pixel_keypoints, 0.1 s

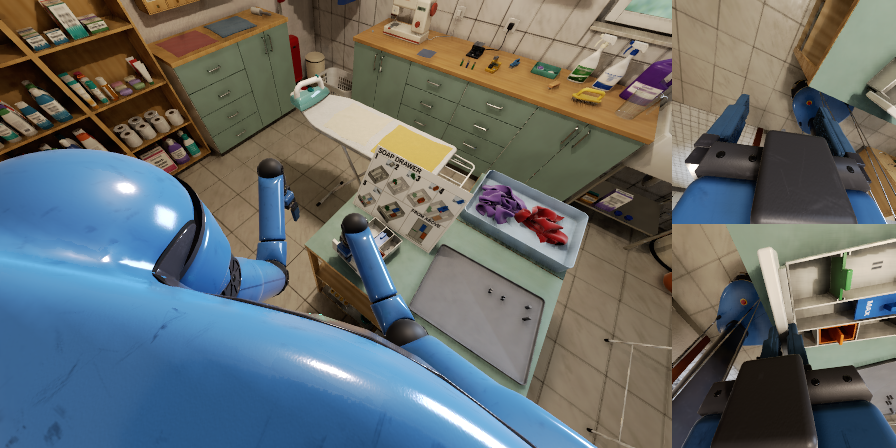R 53 121 845, 0 52 85, 75 -56 35, 14. L -198 -47 873, 0 52 86, 89 39 -23, 94. Base. Camera 905, 0 -52 -86

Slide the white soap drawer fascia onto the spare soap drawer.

R515525503511549505515544500 L442451500 B500500500
